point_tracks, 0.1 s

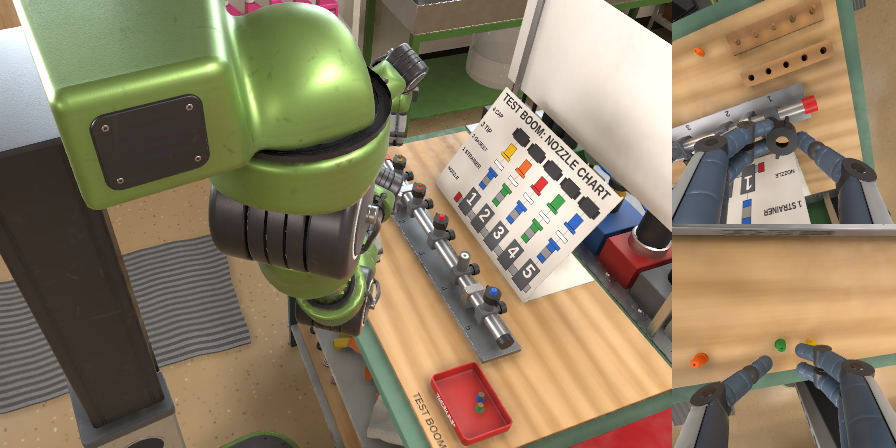R 62 67 1331, 3 81 59, 37 54 -76, 25, tips 0 -21 145, 12 20 147, -12 20 147. L 141 -214 1440, -3 71 71, 8 -70 71, 22, tips 0 20 145, 12 -19 146, -12 -20 146. Base. Camera 1904, 3 -71 -70
0: (363.0, 209.1, 1.260)
1: (359.0, 247.5, 1.348)
2: (367.1, 259.2, 1.314)
3: (0.000, -0.021, 0.145)
4: (0.012, 0.020, 0.147)
5: (-0.012, 0.020, 0.147)
10: (398.6, 91.4, 1.356)
11: (393.4, 129.1, 1.455)
12: (393.3, 139.7, 1.426)
13: (0.000, 0.020, 0.145)
14: (0.012, -0.019, 0.146)
15: (-0.012, -0.020, 0.146)
base: (0.000, 0.000, 0.000)

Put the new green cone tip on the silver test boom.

0: (363.1, 212.3, 1.266)
1: (359.6, 251.2, 1.351)
2: (366.5, 261.2, 1.323)
3: (0.000, -0.016, 0.145)
4: (0.012, 0.015, 0.147)
5: (-0.012, 0.015, 0.147)
10: (398.5, 91.3, 1.356)
11: (393.3, 130.9, 1.450)
12: (393.2, 137.7, 1.431)
13: (0.000, -0.005, 0.135)
14: (0.012, 0.002, 0.136)
15: (-0.012, 0.001, 0.137)
